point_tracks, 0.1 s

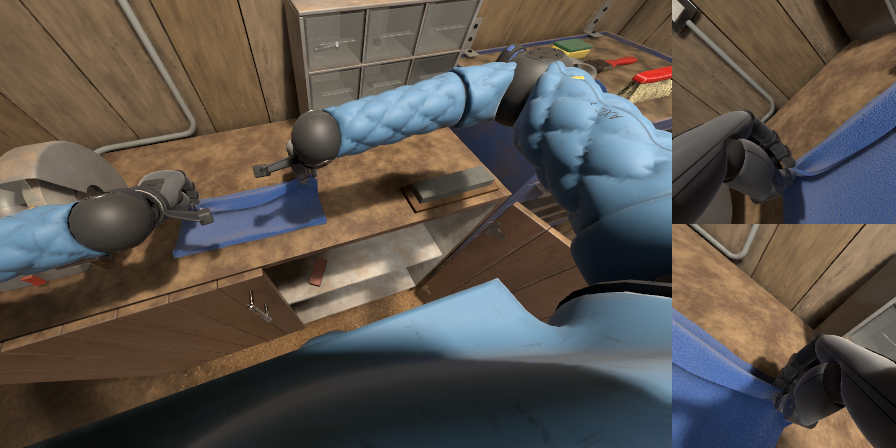R -78 -108 527, -2 48 87, -30 -84 46, 0, tips 18 42 121, 25 60 124, 6 58 124, -13 54 121. L -313 -41 484, -17 32 93, 27 93 -27, 0, tips 17 -42 121, 24 -58 125, 6 -56 124, -13 -52 121. Camera 1285, 0 -53 -85
0: (295.0, 134.9, 0.423)
1: (302.9, 180.3, 0.523)
2: (300.9, 173.9, 0.532)
3: (0.018, 0.042, 0.121)
4: (0.025, 0.060, 0.124)
5: (0.006, 0.058, 0.124)
6: (-0.013, 0.054, 0.121)
10: (158.6, 175.5, 0.372)
11: (190.6, 208.2, 0.482)
12: (189.7, 199.9, 0.487)
13: (0.017, -0.042, 0.121)
14: (0.024, -0.058, 0.125)
15: (0.006, -0.056, 0.124)
16: (-0.013, -0.052, 0.121)

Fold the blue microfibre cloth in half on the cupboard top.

0: (295.2, 136.3, 0.427)
1: (302.9, 180.9, 0.528)
2: (300.9, 174.7, 0.537)
3: (0.019, 0.053, 0.117)
4: (0.024, 0.050, 0.121)
5: (0.006, 0.054, 0.122)
10: (160.4, 176.5, 0.377)
11: (191.8, 208.5, 0.487)
12: (190.9, 199.9, 0.492)
13: (0.019, -0.053, 0.117)
14: (0.023, -0.047, 0.121)
15: (0.006, -0.052, 0.122)
